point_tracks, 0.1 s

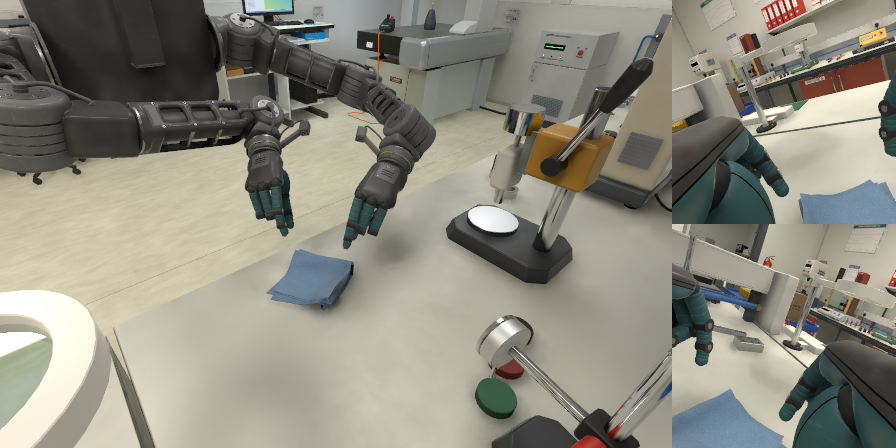R -89 2 638, 27 94 20, -7 23 -97, 20, tips 15 22 124, 15 72 125, 6 43 73, -10 40 66. L 26 22 606, -36 89 29, 23 -22 95, 21, tips 15 -22 124, 15 -72 126, 6 -43 72, -10 -40 66. Camera 450, 0 -82 -57
0: (264.8, 158.2, 0.614)
1: (287.6, 221.3, 0.658)
2: (282.9, 226.5, 0.619)
3: (0.015, 0.022, 0.124)
4: (0.015, 0.072, 0.125)
5: (0.006, 0.043, 0.073)
6: (-0.010, 0.040, 0.066)
10: (378.2, 170.1, 0.571)
11: (352.5, 232.9, 0.625)
12: (348.0, 239.0, 0.587)
13: (0.015, -0.022, 0.124)
14: (0.015, -0.072, 0.126)
15: (0.006, -0.043, 0.072)
16: (-0.010, -0.040, 0.066)

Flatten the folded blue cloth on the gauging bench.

0: (251.4, 144.4, 0.575)
1: (277.4, 209.2, 0.634)
2: (273.6, 217.0, 0.590)
3: (0.015, 0.017, 0.124)
4: (0.015, 0.077, 0.125)
5: (0.006, 0.043, 0.074)
10: (388.7, 157.6, 0.533)
11: (361.9, 223.8, 0.596)
12: (359.2, 233.0, 0.551)
13: (0.015, -0.017, 0.124)
14: (0.015, -0.077, 0.126)
15: (0.006, -0.043, 0.073)
16: (-0.010, -0.041, 0.065)
